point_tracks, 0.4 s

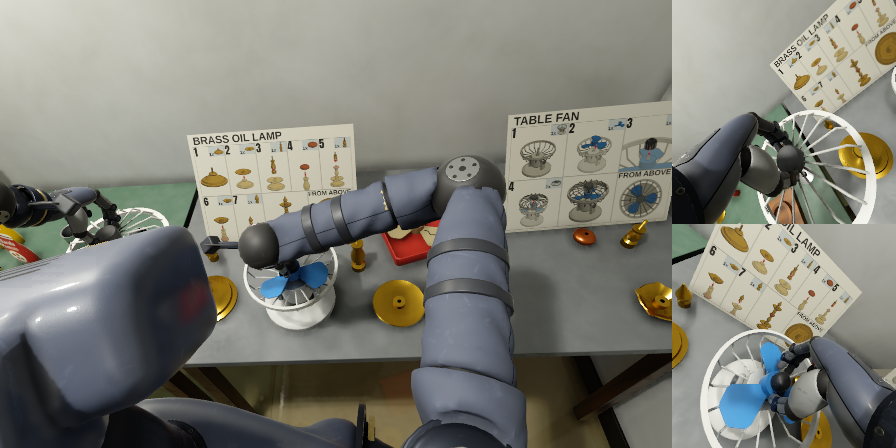R -101 80 807, 9 65 76, 10 -76 64, 37, tips 15 20 124, 24 73 125, 6 73 125, -10 40 66, -22 39 59. L -446 16 736, 9 65 76, -8 76 -64, 32, tips 15 -21 124, 24 -68 125, 7 -68 125, -10 -43 56, -22 -42 51. Camera 820, -8 -64 -76
0: (275.6, 224.5, 0.716)
1: (284.9, 272.4, 0.789)
2: (289.9, 250.0, 0.825)
3: (0.015, 0.020, 0.124)
4: (0.024, 0.073, 0.125)
5: (0.006, 0.073, 0.125)
6: (-0.010, 0.040, 0.066)
7: (-0.022, 0.039, 0.059)
10: (65.3, 186.6, 0.645)
11: (97.7, 241.8, 0.720)
12: (110.3, 220.9, 0.753)
13: (0.015, -0.021, 0.124)
14: (0.024, -0.068, 0.125)
15: (0.007, -0.068, 0.125)
16: (-0.010, -0.043, 0.056)
17: (-0.022, -0.042, 0.051)

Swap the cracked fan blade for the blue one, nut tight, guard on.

0: (276.3, 224.6, 0.716)
1: (295.7, 269.3, 0.792)
2: (280.1, 253.0, 0.823)
4: (0.024, 0.074, 0.125)
5: (0.006, 0.072, 0.125)
7: (-0.021, 0.039, 0.059)
10: (65.2, 186.6, 0.645)
11: (99.5, 238.8, 0.724)
12: (108.5, 223.8, 0.748)
13: (0.019, -0.057, 0.112)
14: (0.021, -0.048, 0.119)
15: (0.006, -0.052, 0.119)
16: (-0.010, -0.042, 0.056)
